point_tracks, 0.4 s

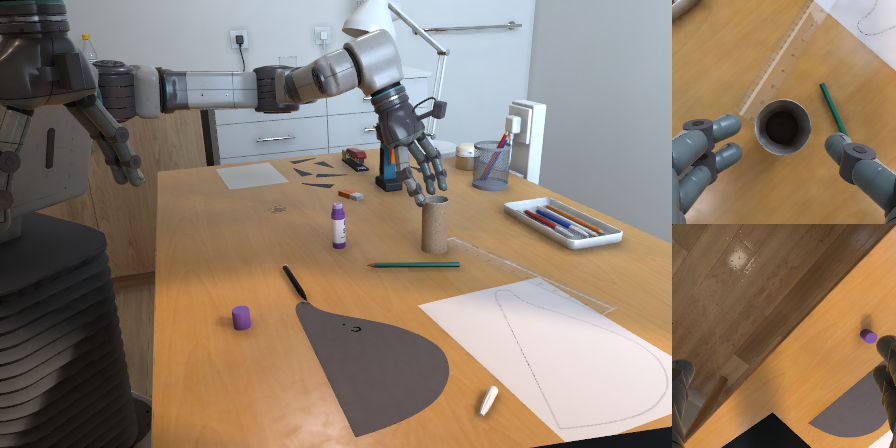R -266 -33 550, 4 93 36, 47 -33 81, 126, tips 0 -75 146, 12 74 147, -12 74 147. L 153 -56 922, 40 91 14, -48 33 -81, 60, tips 0 38 145, 12 -38 146, -12 -38 146. Camera 390, -3 -93 -36
0: (41.5, 66.0, 0.507)
1: (-2.0, 213.7, 0.491)
2: (126.3, 171.4, 0.610)
3: (0.000, -0.075, 0.146)
4: (0.012, 0.074, 0.147)
5: (-0.012, 0.074, 0.147)
10: (398.8, 122.8, 0.906)
11: (418.1, 196.4, 0.890)
12: (434.3, 182.9, 0.955)
13: (0.000, 0.038, 0.145)
14: (0.012, -0.038, 0.146)
15: (-0.012, -0.038, 0.146)

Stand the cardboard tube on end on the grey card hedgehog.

0: (42.2, 66.6, 0.507)
1: (-1.5, 214.4, 0.490)
2: (126.8, 172.0, 0.609)
10: (404.2, 139.0, 0.912)
11: (423.0, 212.9, 0.893)
12: (440.0, 197.3, 0.963)
13: (0.000, 0.042, 0.145)
14: (0.012, -0.041, 0.147)
15: (-0.012, -0.041, 0.147)
